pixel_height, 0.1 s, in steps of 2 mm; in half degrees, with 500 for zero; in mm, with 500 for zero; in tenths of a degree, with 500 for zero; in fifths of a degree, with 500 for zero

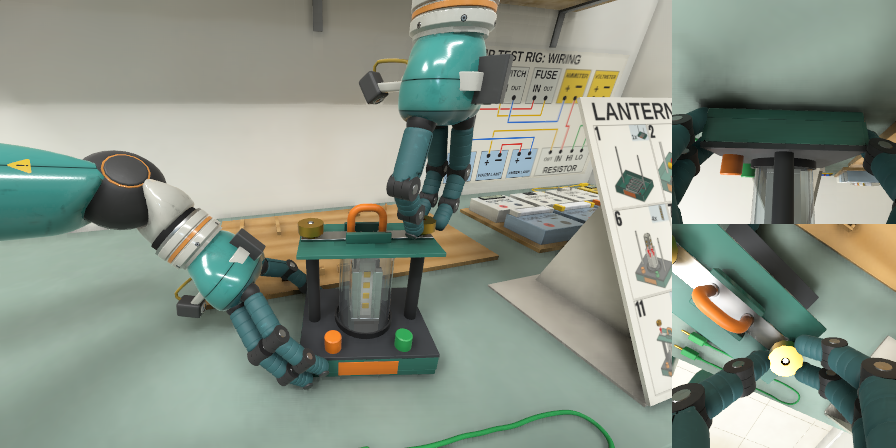R 87 101 245, 0 100 0, 67 0 74, 17, tips 0 -18 145, 12 16 146, -12 15 146. L -29 235 240, 72 69 1, -1 0 100, 103, tips 0 61 145, 12 -59 147, -12 -59 147. Base. Head -16 24. Camera 1078, 0 41 91, 100 0 0

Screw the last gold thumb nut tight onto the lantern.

R423214490500441500505t500497500i500504500m500505500 L310322422500500500485t500460497i500534499m500532499 E500500
